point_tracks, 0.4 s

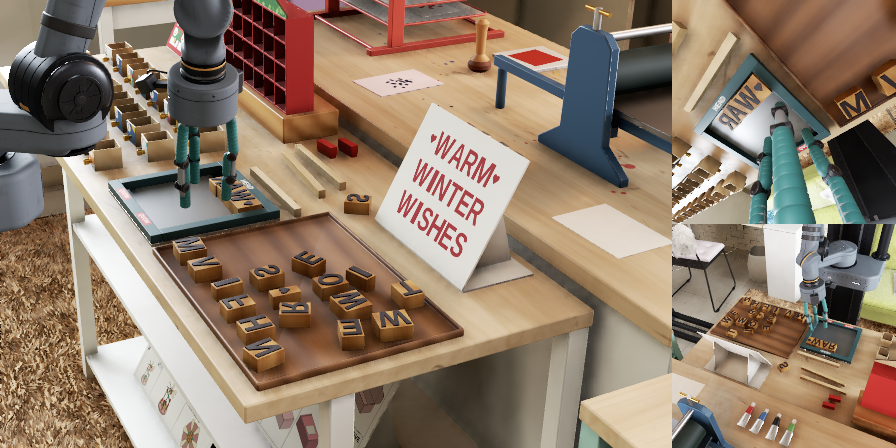R -203 -54 1693, -8 80 60, 40 58 -71, 58. Base. Camera 766, 1 -90 -44
0: (201.7, 119.6, 1.621)
1: (193.0, 173.0, 1.720)
2: (209.2, 201.7, 1.665)
base: (0.000, 0.000, 0.000)

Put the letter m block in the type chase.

0: (185.2, 147.3, 1.533)
1: (177.6, 201.0, 1.634)
2: (192.5, 233.0, 1.578)
